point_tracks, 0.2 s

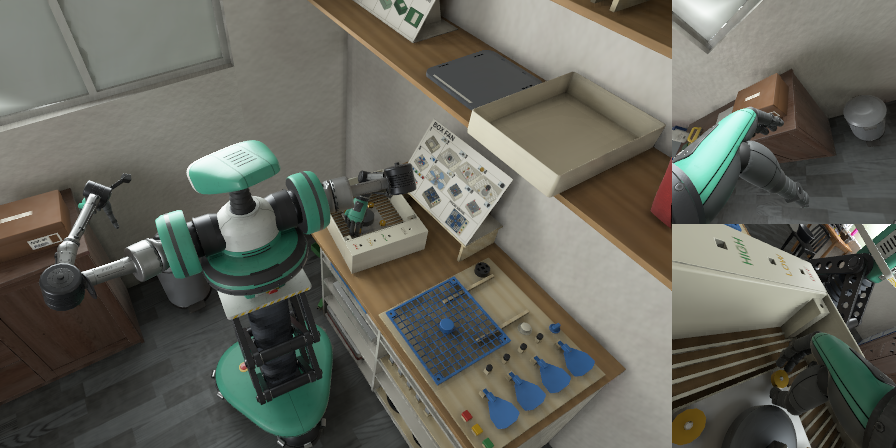R 91 24 1940, -1 66 75, -45 67 -60, 30, tips 15 24 124, 24 69 125, 6 70 125, -10 40 66, -21 38 59. L -779 -23 1607, 0 67 74, 77 48 -43, 96, tips 15 12 123, 21 -106 124, 4 -106 125, -13 -107 122, -28 -104 102. Base. Camera 2271, -1 -67 -74
0: (358.6, 208.8, 1.850)
1: (359.8, 224.7, 1.955)
2: (354.7, 233.1, 1.925)
3: (0.015, 0.024, 0.124)
4: (0.024, 0.069, 0.125)
5: (0.006, 0.070, 0.125)
6: (-0.010, 0.040, 0.066)
7: (-0.021, 0.038, 0.059)
10: (91.7, 190.7, 1.517)
11: (115.0, 224.3, 1.582)
12: (95.9, 208.2, 1.632)
13: (0.015, 0.012, 0.123)
14: (0.021, -0.106, 0.124)
15: (0.004, -0.106, 0.125)
16: (-0.013, -0.107, 0.122)
17: (-0.028, -0.104, 0.102)
base: (0.000, 0.000, 0.000)

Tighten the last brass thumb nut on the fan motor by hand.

0: (358.1, 208.5, 1.852)
1: (356.8, 225.0, 1.955)
2: (357.3, 232.5, 1.927)
3: (0.016, 0.033, 0.123)
4: (0.023, 0.065, 0.125)
5: (0.006, 0.066, 0.124)
6: (-0.009, 0.040, 0.064)
7: (-0.021, 0.039, 0.058)
10: (91.8, 190.7, 1.517)
11: (115.1, 224.3, 1.582)
12: (96.0, 208.2, 1.632)
